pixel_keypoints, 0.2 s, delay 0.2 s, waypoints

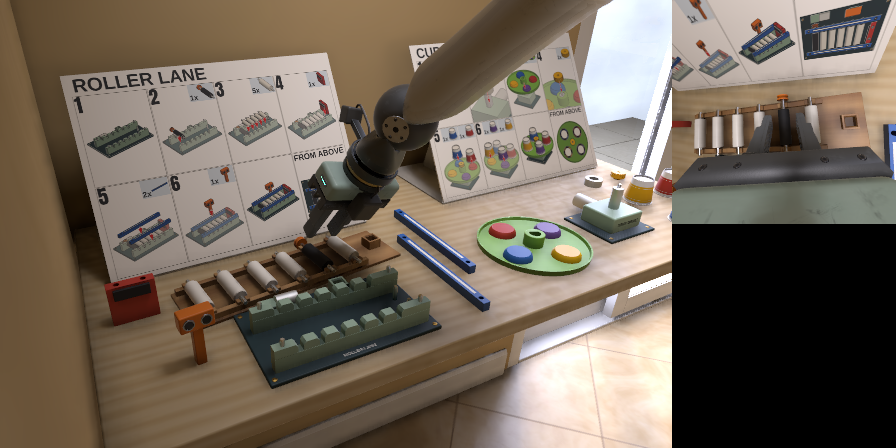R -19 5 764, -45 58 67, 81 -5 59, 32. Base. Camera 425, 1 -88 -47

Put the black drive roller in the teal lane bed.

R520458515467534514495530513 B500499500
